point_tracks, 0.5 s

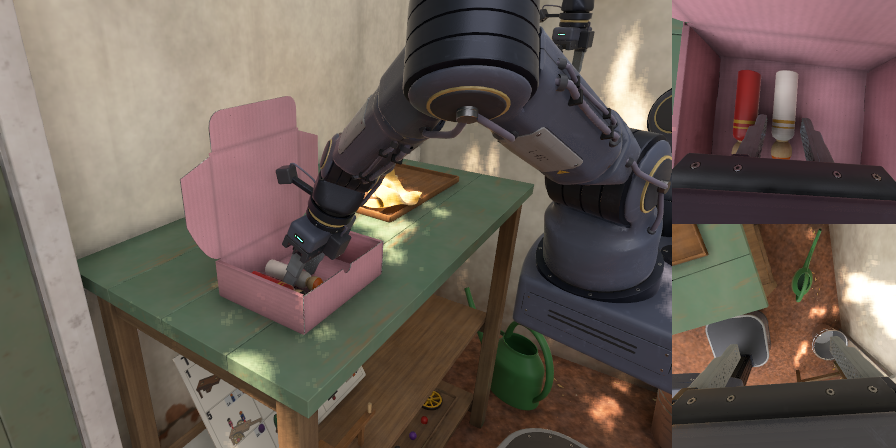R 554 -350 1189, 0 91 41, 73 -28 63, 110. L -57 79 793, -35 72 60, 58 -33 74, 41. Base. Camera 427, 0 -91 -41
0: (572.4, 26.3, 1.140)
1: (550.4, 82.0, 1.148)
2: (573.7, 76.8, 1.230)
10: (325.1, 217.6, 0.722)
11: (311.5, 263.9, 0.816)
12: (287.9, 279.1, 0.771)
base: (0.000, 0.000, 0.000)

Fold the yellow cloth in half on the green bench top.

0: (572.9, 26.6, 1.140)
1: (550.9, 82.3, 1.148)
2: (574.2, 77.1, 1.230)
10: (345.6, 158.4, 0.683)
11: (329.1, 213.3, 0.779)
12: (304.1, 225.6, 0.735)
